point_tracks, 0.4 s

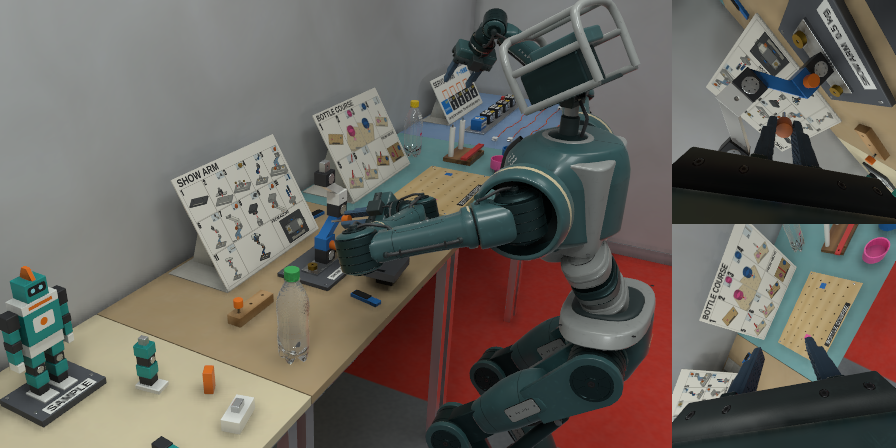R 347 -409 1979, -32 54 77, 95 20 26, 58. L 31 -11 1720, -83 9 55, -25 83 -51, 21. Base. Camera 861, 0 -91 -42
0: (477.6, 47.7, 1.886)
1: (444.8, 75.6, 1.969)
2: (469.4, 82.4, 1.989)
10: (390.1, 214.0, 1.655)
11: (345.5, 225.4, 1.710)
12: (349.4, 211.8, 1.730)
base: (0.000, 0.000, 0.000)

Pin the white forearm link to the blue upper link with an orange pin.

0: (477.6, 47.9, 1.886)
1: (444.8, 75.7, 1.969)
2: (469.4, 82.5, 1.989)
10: (408.3, 212.6, 1.703)
11: (362.9, 206.8, 1.752)
12: (366.1, 200.8, 1.762)
